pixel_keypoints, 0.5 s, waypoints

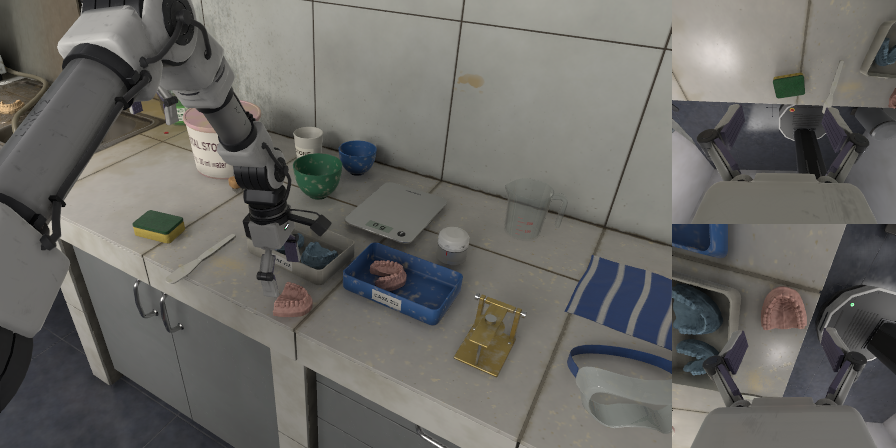R -95 95 958, 12 84 52, -30 53 -79, 92. L -378 -221 1102, 0 83 56, 84 30 -45, 96. Camera 676, 0 -83 -55

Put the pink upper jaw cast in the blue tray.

R442532528463584526441641527 L307254500
